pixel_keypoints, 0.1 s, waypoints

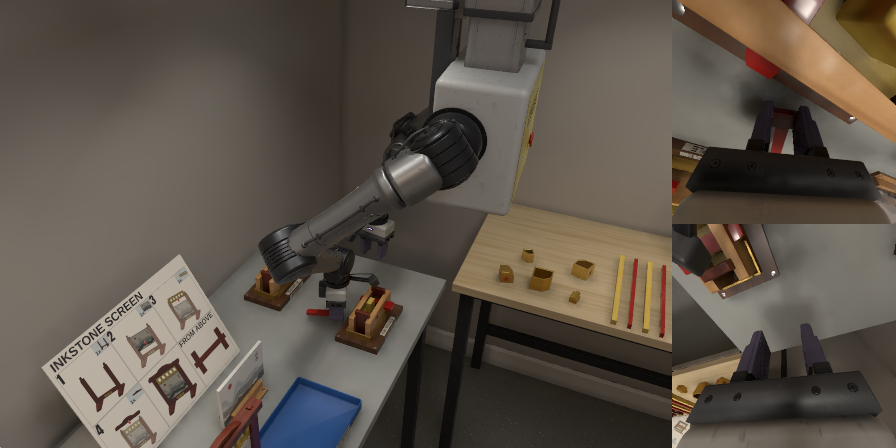R 107 74 1697, -1 85 53, -82 -31 49, 40. L 2 239 1653, -1 85 53, -5 53 -85, 27. Base. Camera 1114, 0 -85 -53

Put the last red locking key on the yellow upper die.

R539484500546543500528533500 L513552468512610476512603463 B500500500
